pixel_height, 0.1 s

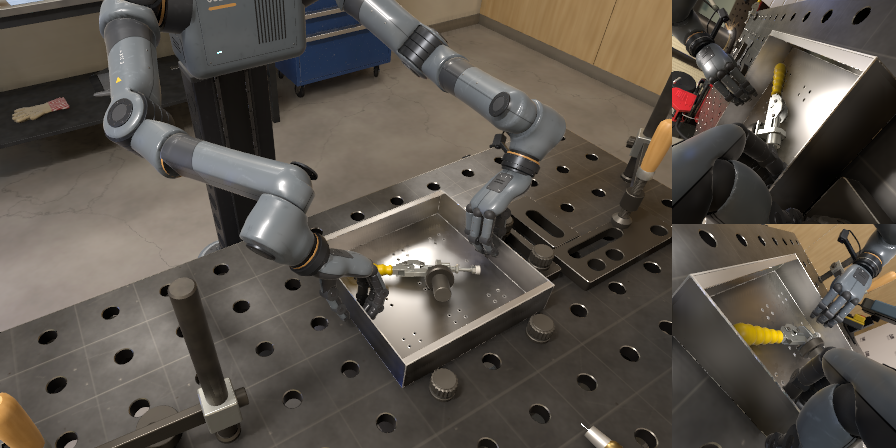R 26 651 512, 16 95 -27, 86 -1 50, 16, tips 17 30 124, 25 63 125, 6 63 125, -14 63 121. L 283 648 665, 16 95 -27, 86 0 50, 16, tips 17 -31 123, 25 -63 125, 6 -63 125, -14 -64 121. Camera 691, 0 67 74, 100 0 0

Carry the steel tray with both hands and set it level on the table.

R352307040500500500494t500505500i499494500m500494500r500495500 L488241043500500500495t500496501i499506500m500505500r501506499
